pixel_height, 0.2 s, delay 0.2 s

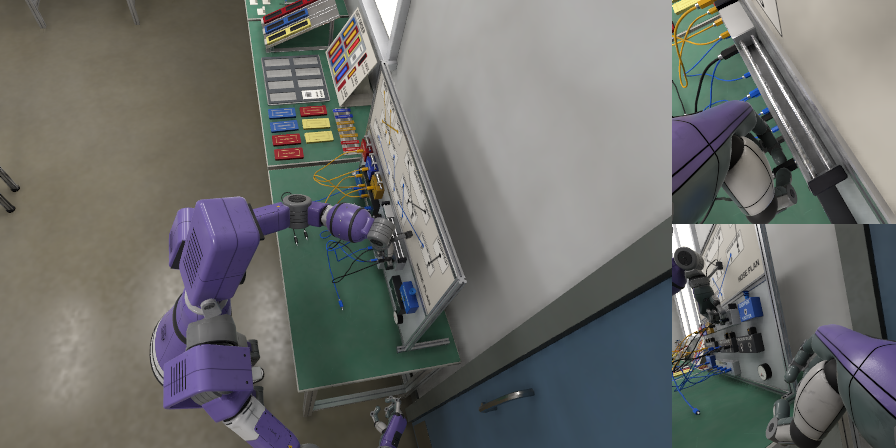R 267 1455 237, -26 50 82, 72 -47 51, 12, tips 18 28 106, 18 66 108, 6 43 74, -10 40 66. L 291 1325 663, 30 84 -45, 9 -49 -86, 0, tips 17 -36 106, 19 -56 108, 7 -45 62, -10 -43 55. Base. Camera 1576, 7 85 52, 100 -8 0

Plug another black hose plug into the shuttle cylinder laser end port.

R381401120500500500501t500500500m500500499r500500499 L390261251500498498500t504478485i505521484m500500500r500500500 B500500500
